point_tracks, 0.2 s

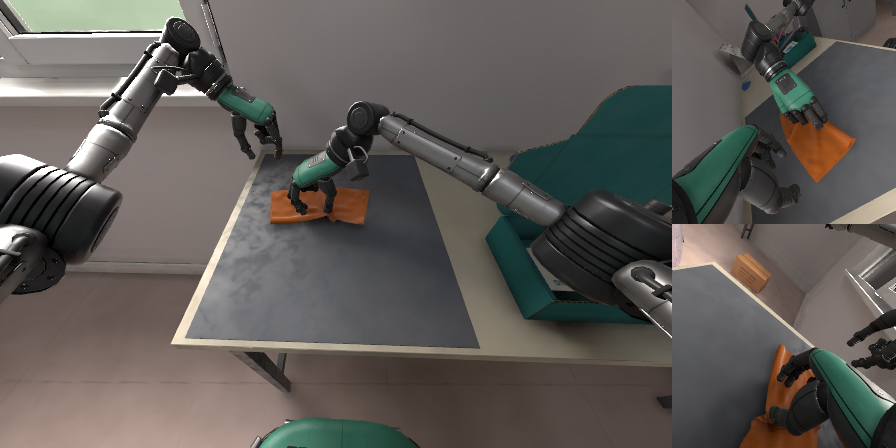R -48 -36 525, 1 65 76, -100 -3 4, 35, tips 15 21 124, 24 71 125, 6 71 125, -10 40 65, -22 40 57. L -162 -158 529, 1 68 74, -100 -2 4, 27, tips 15 -18 124, 15 -76 126, 7 -43 75, -10 -40 67, -22 -38 60. Base. Head 3 34. Camera 394, -1 -67 -74
0: (308.2, 161.5, 0.434)
1: (325.6, 207.2, 0.524)
2: (301.3, 206.5, 0.527)
3: (0.015, 0.021, 0.124)
4: (0.024, 0.071, 0.125)
5: (0.006, 0.071, 0.125)
6: (-0.010, 0.040, 0.065)
7: (-0.022, 0.040, 0.057)
10: (247.9, 95.7, 0.441)
11: (253.0, 152.8, 0.530)
12: (273.5, 153.1, 0.528)
13: (0.015, -0.018, 0.124)
14: (0.015, -0.076, 0.126)
15: (0.007, -0.043, 0.075)
16: (-0.010, -0.040, 0.067)
17: (-0.022, -0.038, 0.060)
base: (0.000, 0.000, 0.000)
head: (0.058, 0.594)

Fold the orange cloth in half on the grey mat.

0: (308.1, 155.3, 0.425)
1: (326.6, 203.4, 0.514)
2: (301.4, 202.5, 0.517)
3: (0.014, 0.021, 0.125)
4: (0.023, 0.072, 0.126)
5: (0.006, 0.071, 0.126)
6: (-0.010, 0.041, 0.066)
7: (-0.021, 0.040, 0.058)
10: (247.9, 95.9, 0.441)
11: (253.0, 153.0, 0.530)
12: (273.6, 153.2, 0.528)
13: (0.015, -0.017, 0.124)
14: (0.015, -0.076, 0.125)
17: (-0.021, -0.038, 0.060)
head: (0.060, 0.593)
